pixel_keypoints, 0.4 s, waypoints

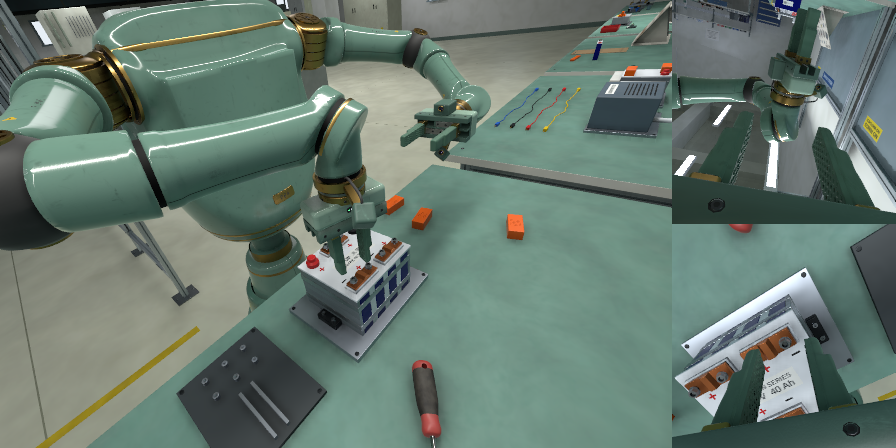R 26 55 471, 15 81 57, -86 39 -34, 35. L 156 -153 554, -66 51 -55, 73 29 -62, 51. Base. Camera 504, -15 -81 -57

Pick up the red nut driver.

R517477438534560467518596426 L612345500
